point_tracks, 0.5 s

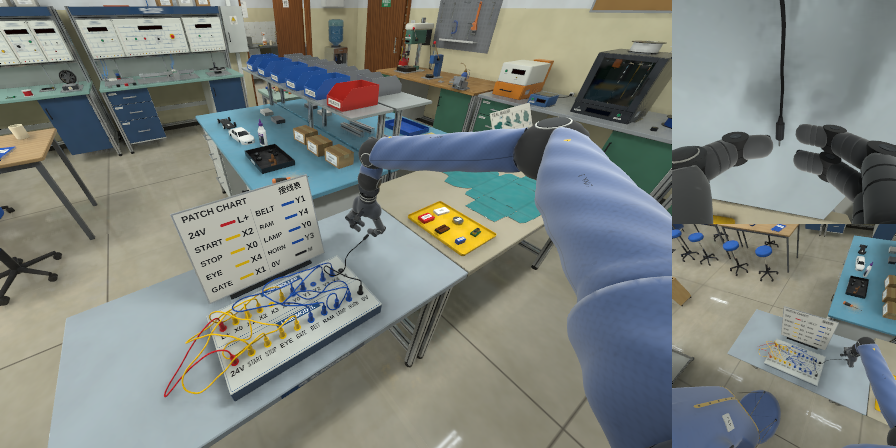R 115 25 1092, 2 64 76, -82 -43 38, 22, tips 0 -23 158, 15 21 160, -15 21 160. Base. Head -13 38. Camera 750, 0 -78 -62
0: (365.9, 208.7, 1.000)
1: (368.5, 231.6, 1.084)
2: (359.5, 227.0, 1.100)
3: (0.000, -0.023, 0.158)
4: (0.015, 0.021, 0.160)
5: (-0.015, 0.021, 0.160)
base: (0.000, 0.000, 0.000)
head: (-0.226, 0.665)

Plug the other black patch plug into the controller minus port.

0: (365.8, 210.6, 1.006)
1: (368.3, 233.3, 1.090)
2: (359.2, 228.6, 1.106)
5: (-0.015, 0.022, 0.160)
